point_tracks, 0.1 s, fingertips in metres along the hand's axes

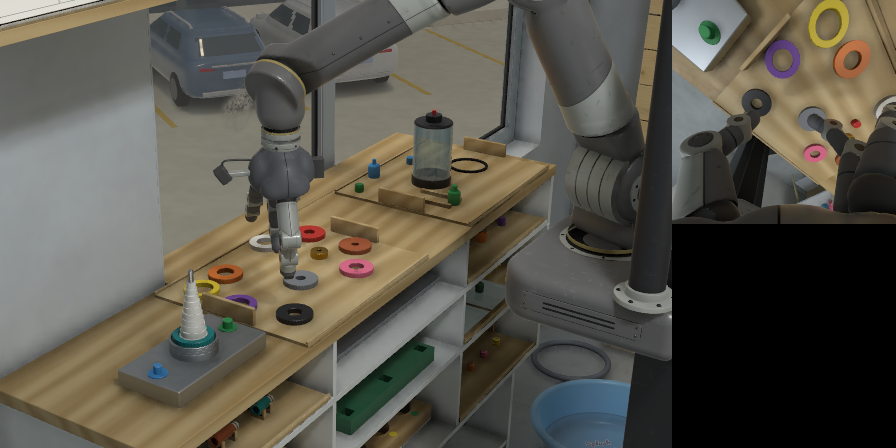R -83 43 1720, -1 91 40, -22 -40 89, 65, tips 0 -45 176, 30 125 157, 0 43 178, -30 124 157. Base. Camera 812, 1 -92 -39
0: (280.6, 178.7, 1.672)
1: (286.5, 262.1, 1.682)
2: (277.0, 239.2, 1.758)
3 thumb: (0.000, -0.045, 0.176)
4 index: (0.030, 0.125, 0.157)
5 middle: (0.000, 0.043, 0.178)
6 ring: (-0.030, 0.124, 0.157)
base: (0.000, 0.000, 0.000)

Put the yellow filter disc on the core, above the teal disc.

0: (276.7, 177.0, 1.679)
1: (278.1, 260.2, 1.689)
2: (277.3, 237.0, 1.767)
3 thumb: (0.000, -0.046, 0.176)
5 middle: (0.000, 0.044, 0.178)
6 ring: (-0.030, 0.125, 0.157)
